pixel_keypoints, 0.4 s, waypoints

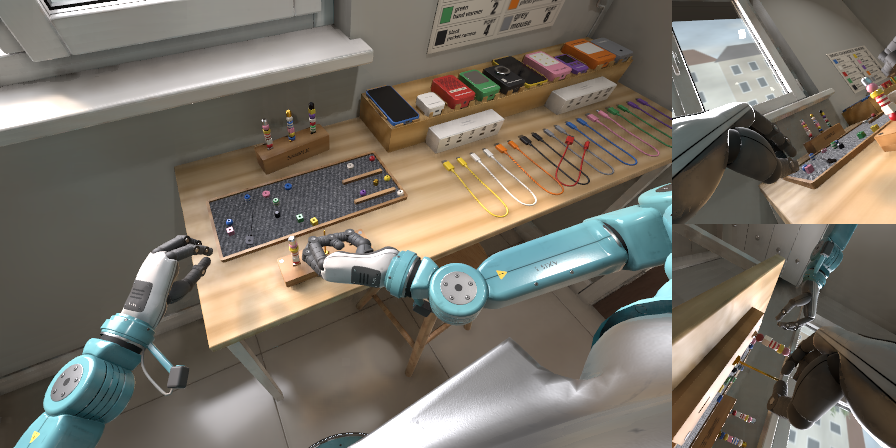R -16 17 533, -37 -56 74, -93 21 -30, 3, tips 18 34 106, 18 61 108, 6 43 74. L -223 56 542, 32 -24 92, 0 97 26, 2, tips 15 -38 124, 21 -55 125, 4 -56 125. Base. Camera 523, 0 -60 -80

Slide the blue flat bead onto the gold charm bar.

R509527430492478474476482473t500498500i500502500m500500500 L306593500368556499367541501t500500500i500499499m500501500 B500501500
